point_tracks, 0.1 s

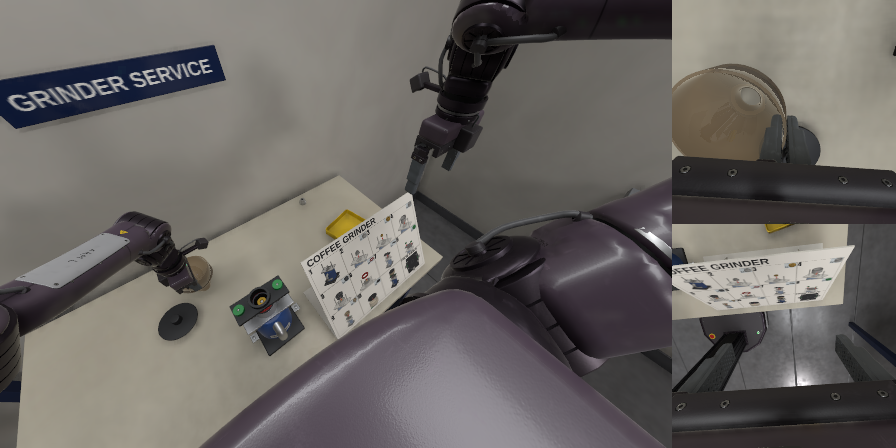R 192 -100 454, 0 64 77, 79 -48 39, 110. L -430 189 688, 0 63 77, 62 61 -50, 4. Base. Camera 751, 0 -64 -77
0: (454.1, 113.8, 0.362)
1: (408.8, 187.0, 0.428)
2: (448.6, 162.0, 0.480)
10: (173.1, 265.7, 0.595)
11: (196.2, 287.6, 0.682)
12: (193.8, 281.7, 0.694)
base: (0.000, 0.000, 0.000)

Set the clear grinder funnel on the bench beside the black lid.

0: (454.2, 113.8, 0.361)
1: (408.8, 187.0, 0.428)
2: (448.6, 161.9, 0.480)
10: (173.3, 265.8, 0.596)
11: (197.5, 290.9, 0.676)
12: (192.8, 279.2, 0.700)
